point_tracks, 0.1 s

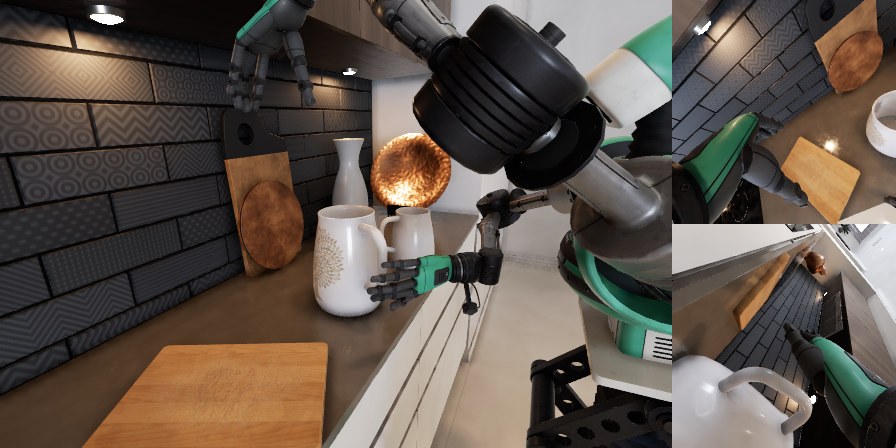R 108 108 727, -85 -13 52, -53 27 -81, 28, tips 56 104 74, 26 141 100, 5 153 102, -17 145 98, -39 121 88. L -90 -194 518, 4 96 29, 85 11 -51, 96, tips 15 12 123, 21 -106 124, 4 -106 125, -13 -107 122, -28 -104 102. Camera 467, -4 -96 -28
0: (438.6, 284.0, 0.665)
1: (388.1, 267.7, 0.746)
2: (379.2, 276.1, 0.708)
3: (0.056, 0.104, 0.074)
4: (0.026, 0.141, 0.100)
5: (0.005, 0.153, 0.102)
6: (-0.017, 0.145, 0.098)
7: (-0.039, 0.121, 0.088)
10: (270.0, 13.0, 0.484)
11: (307.7, 96.8, 0.489)
12: (251.0, 102.6, 0.548)
13: (0.015, 0.012, 0.123)
14: (0.021, -0.106, 0.124)
15: (0.004, -0.106, 0.125)
16: (-0.013, -0.107, 0.122)
17: (-0.028, -0.104, 0.102)

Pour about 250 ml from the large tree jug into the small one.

0: (436.7, 285.4, 0.672)
1: (386.8, 269.1, 0.753)
2: (377.9, 277.5, 0.714)
4: (0.027, 0.143, 0.098)
7: (-0.040, 0.123, 0.085)
10: (270.2, 12.9, 0.484)
11: (307.8, 96.7, 0.489)
12: (251.2, 102.5, 0.548)
